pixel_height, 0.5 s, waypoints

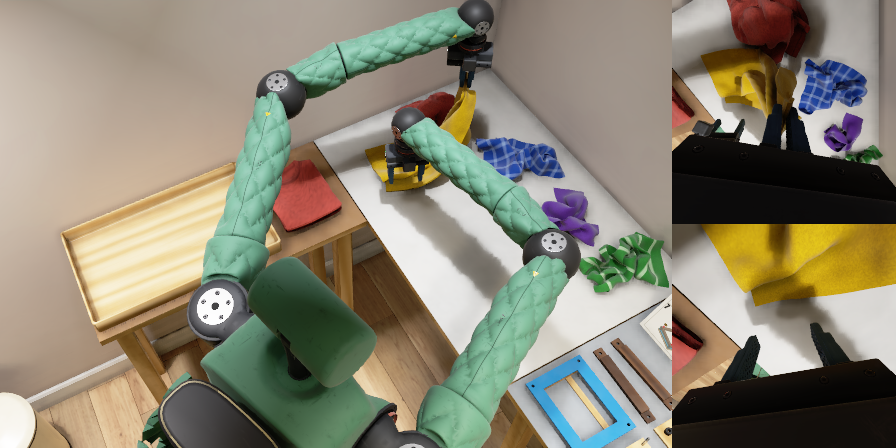R 135 1522 1219, 0 100 0, 100 0 10, 68. L 293 1328 1380, 0 100 0, 99 0 -12, 8. Base. Camera 1620, -3 82 57, 100 4 0

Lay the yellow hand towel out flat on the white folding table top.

R404182020500500500500 L465081292500500500501 B500500500
